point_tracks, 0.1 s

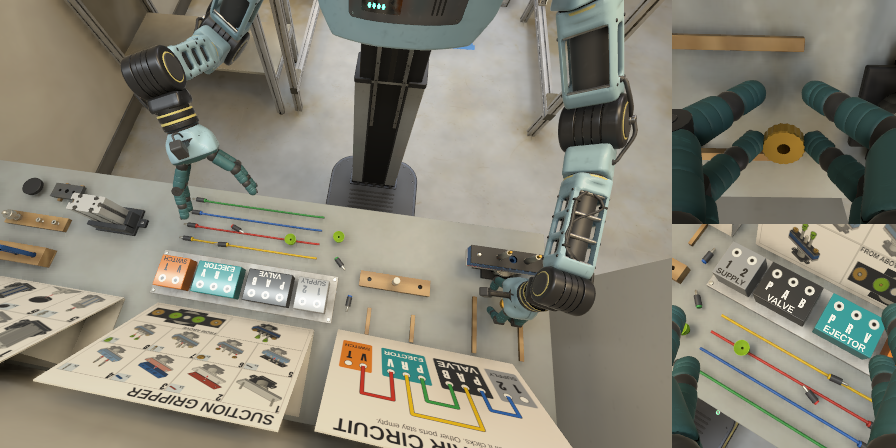R -225 -51 578, 27 84 47, -93 35 -9, 112, tips 19 -66 131, 19 66 131, -19 66 131, -19 -66 131. L 386 186 712, 4 34 94, 15 -93 33, 20, tips 19 18 131, 19 -19 131, -19 -20 132, -19 20 131. Base. Camera 803, -4 -34 -94
0: (186.2, 135.1, 0.521)
1: (250.5, 184.6, 0.583)
2: (184.2, 208.0, 0.572)
3: (0.019, -0.066, 0.131)
4: (0.019, 0.066, 0.131)
5: (-0.019, 0.066, 0.131)
6: (-0.019, -0.066, 0.131)
10: (526.6, 296.3, 0.599)
11: (497.9, 293.1, 0.719)
12: (498.4, 310.5, 0.705)
13: (0.019, 0.018, 0.131)
14: (0.019, -0.019, 0.131)
15: (-0.019, -0.020, 0.132)
16: (-0.019, 0.020, 0.131)
base: (0.000, 0.000, 0.000)

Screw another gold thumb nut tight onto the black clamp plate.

0: (186.2, 135.2, 0.521)
1: (250.5, 184.7, 0.583)
2: (184.1, 208.0, 0.572)
10: (534.5, 293.5, 0.572)
11: (503.3, 290.6, 0.692)
12: (504.0, 308.8, 0.678)
15: (-0.019, -0.009, 0.128)
16: (-0.019, 0.010, 0.129)
